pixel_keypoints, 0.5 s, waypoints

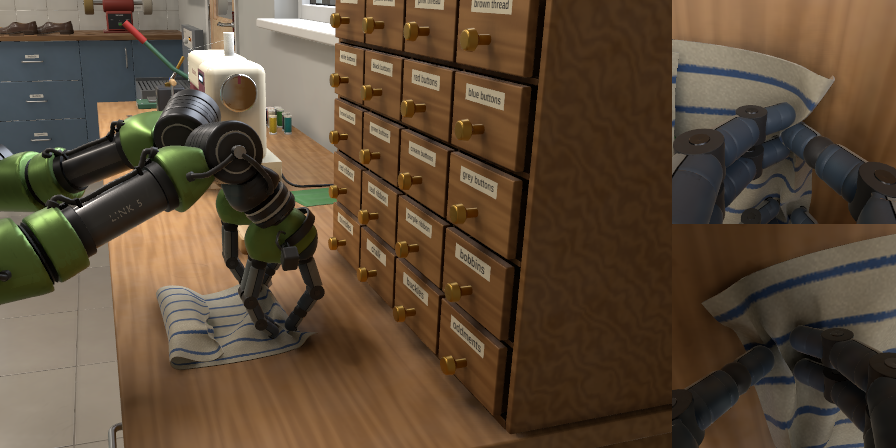R -72 125 942, -3 95 30, -96 6 -29, 10, tips 0 -15 145, 12 12 146, -12 13 146. L -112 77 1023, 4 95 32, 96 -13 26, 0, tips 0 7 146, 12 -2 147, -12 -2 147. Base. Camera 426, 1 -95 -31

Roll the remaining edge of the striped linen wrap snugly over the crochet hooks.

R441517499446648497431649500t500506501i500492500m500492500 L413459500t500466477i500527483m500527483 B500500500
